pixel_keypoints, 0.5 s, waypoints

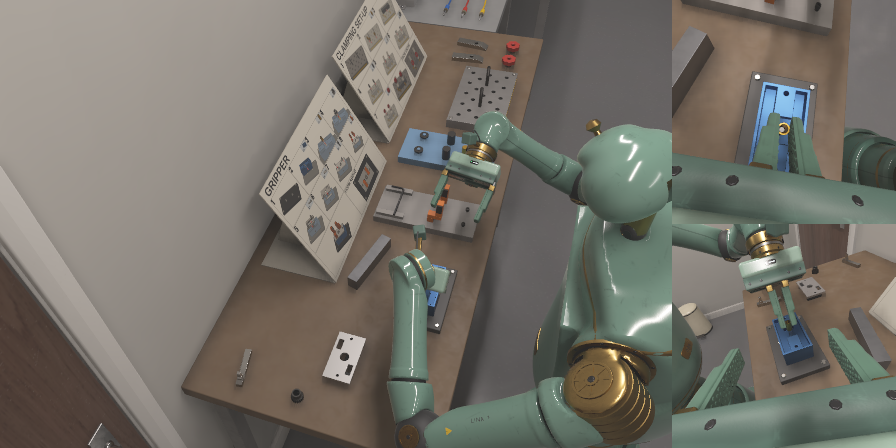R 264 -33 1391, -43 88 -21, -87 -34 36, 90. L 199 113 1378, 28 10 95, 92 25 -30, 11. Base. Camera 1219, -7 -65 -76

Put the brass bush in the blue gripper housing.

R639406500 L581581509595584509585580507 B500500500
